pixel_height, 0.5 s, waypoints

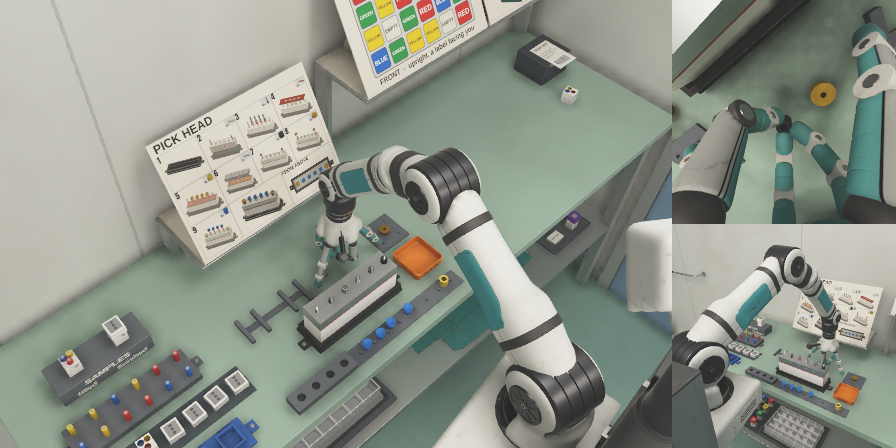R 6 1366 1014, 0 100 -1, -67 1 74, 11, tips 0 -13 146, 91 -29 145, 8 11 146, -8 11 146, -96 -31 142. Camera 1409, 0 78 63, 100 0 0

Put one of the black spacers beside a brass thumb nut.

R338259016501500500502t500499500i500500500m500501500r500501500l500500500
